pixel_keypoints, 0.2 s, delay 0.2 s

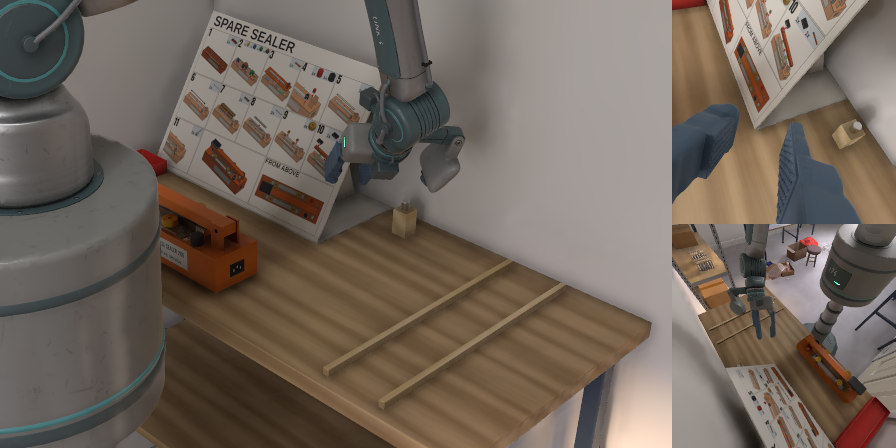R 38 -78 1712, -26 28 92, 97 4 26, 36. Base. Camera 895, 4 -88 -47

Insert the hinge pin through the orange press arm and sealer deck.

R565413518534433523566437518 B500500500
